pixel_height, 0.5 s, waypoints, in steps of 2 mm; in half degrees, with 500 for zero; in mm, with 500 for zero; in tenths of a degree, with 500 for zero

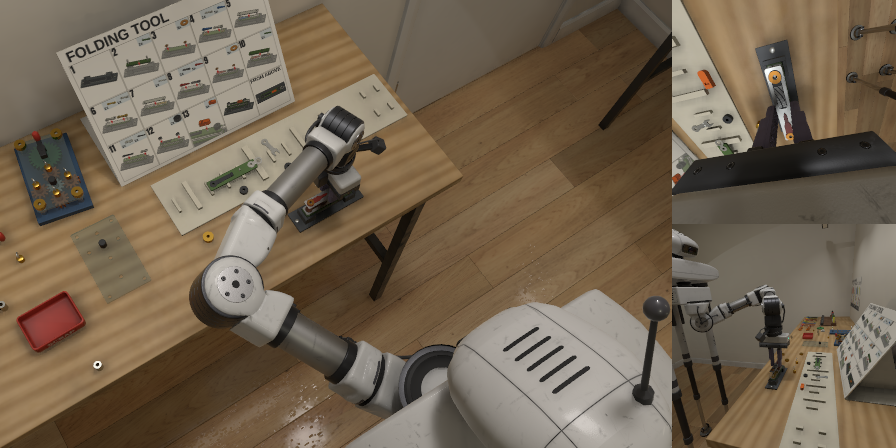R 108 1224 656, 0 100 0, 56 0 -83, 19. Base. Camera 2143, 9 90 43, 100 -10 0

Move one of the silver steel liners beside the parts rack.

R325137454500500500495 B500500500
